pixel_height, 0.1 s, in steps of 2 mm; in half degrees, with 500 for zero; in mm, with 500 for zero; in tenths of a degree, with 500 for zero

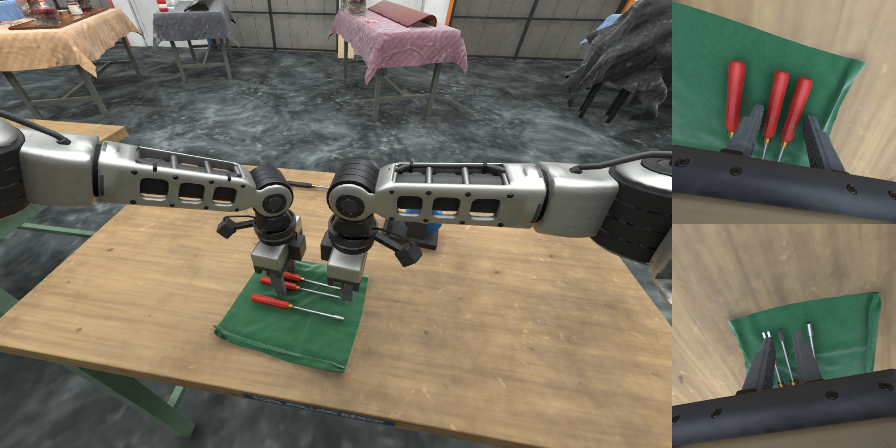R 23 418 290, 0 100 0, -25 0 -97, 22. L -100 460 343, 0 100 0, 25 0 97, 46. Base. Camera 1327, 0 68 73, 100 0 0

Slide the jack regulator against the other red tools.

R348286455 L285277432500500500503 B500500500
